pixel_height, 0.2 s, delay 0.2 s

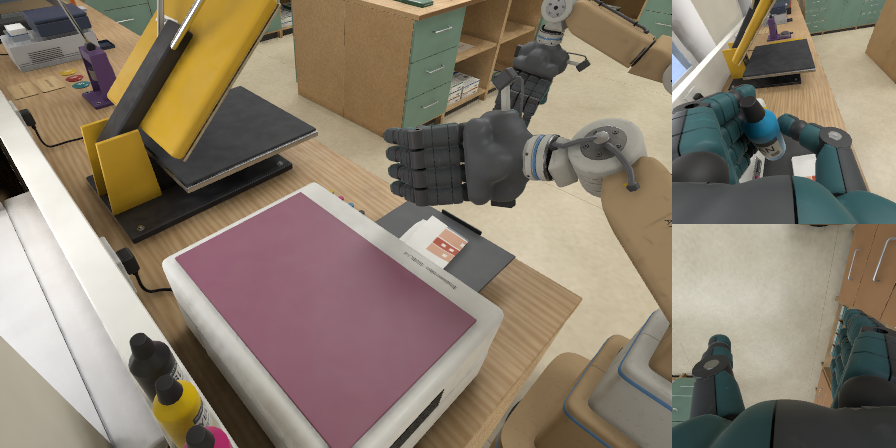R 552 522 1085, 0 100 0, -74 0 -67, 156, tips 0 -96 181, 43 93 184, 14 93 184, -14 93 184, -43 93 184. L 139 355 564, -67 38 64, 72 13 68, 27, tips 0 3 171, 43 -49 184, 14 -49 184, -14 -49 184, -43 -49 184. Camera 635, 0 67 74, 100 0 0

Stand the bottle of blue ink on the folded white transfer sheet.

R526105113500500500500 L443173222500514499485t500480486i500507500m500507500r500507500l500507500
